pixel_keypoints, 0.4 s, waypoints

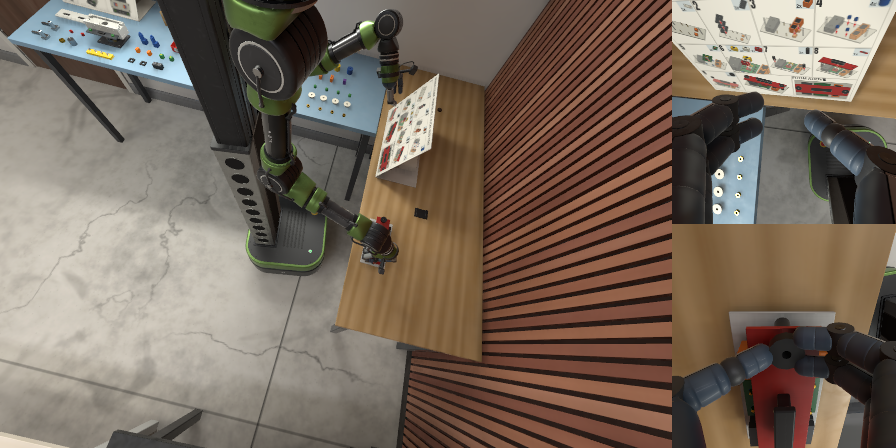R 152 138 1081, -16 38 91, -98 -20 -9, 14, tips 0 -16 129, 12 15 130, -12 14 130. L 215 -460 1009, 34 25 91, -23 96 -17, 32, tips 0 25 146, 12 -24 147, -12 -24 147. Base. Camera 1069, 11 -39 -91

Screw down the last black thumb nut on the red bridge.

R548538500544554500532550500t500493500i500508499m500509499 L553272500557316501560301499t500500500i500499499m500500499 B500500500
